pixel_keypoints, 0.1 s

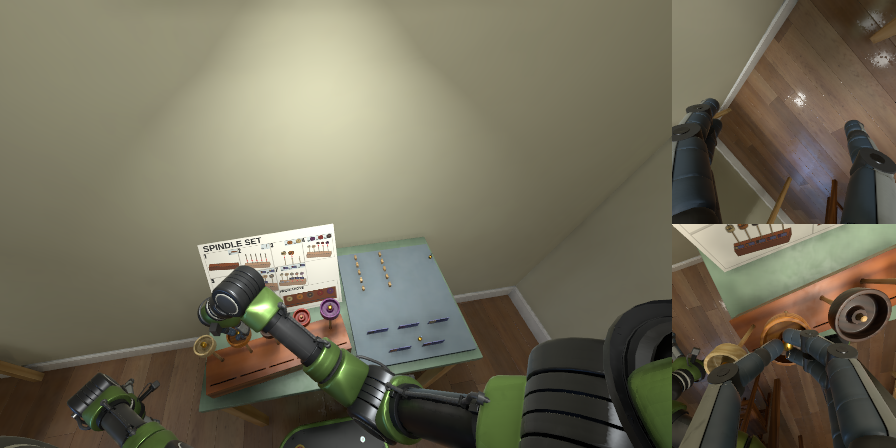R -257 276 684, 0 66 75, 100 1 -1, 0, tips 0 -9 146, 12 7 146, -12 9 147. L -595 549 815, -33 41 85, 67 74 -9, 126, tips 0 75 145, 12 -74 147, -12 -74 147. Base. Head -9 49. Camera 1716, 0 -66 -75

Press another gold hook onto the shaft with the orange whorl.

R383629496t500502498i500499500m500496499 L293777500320795500291738500 B500500500
